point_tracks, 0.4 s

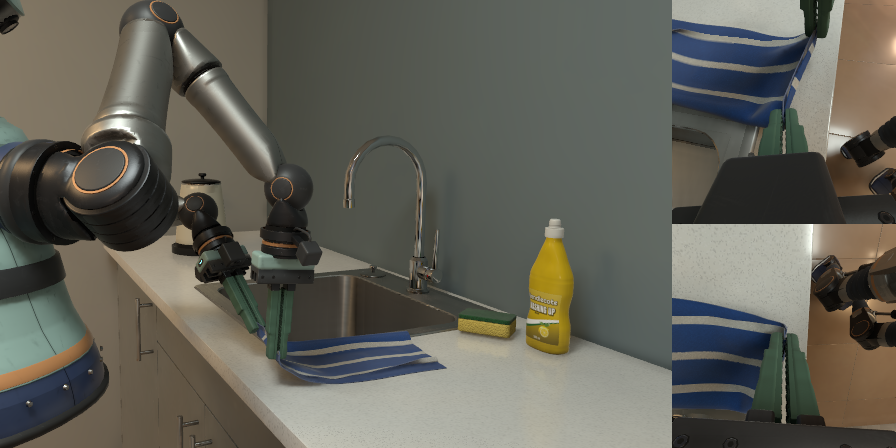R -84 177 875, -8 99 10, -92 -4 -39, 3. L -129 159 990, 48 79 -38, -73 12 -68, 3. Camera 1260, 2 -99 -13
0: (281.9, 264.7, 0.863)
1: (283.4, 348.1, 0.880)
2: (267.7, 348.8, 0.871)
10: (223.1, 261.6, 1.036)
11: (248.3, 324.5, 0.983)
12: (260.0, 321.3, 0.998)

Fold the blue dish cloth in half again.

0: (277.2, 225.4, 0.838)
1: (264.0, 312.2, 0.847)
2: (250.1, 310.2, 0.839)
10: (203.1, 225.3, 1.002)
11: (225.9, 289.6, 0.949)
12: (239.3, 286.9, 0.966)
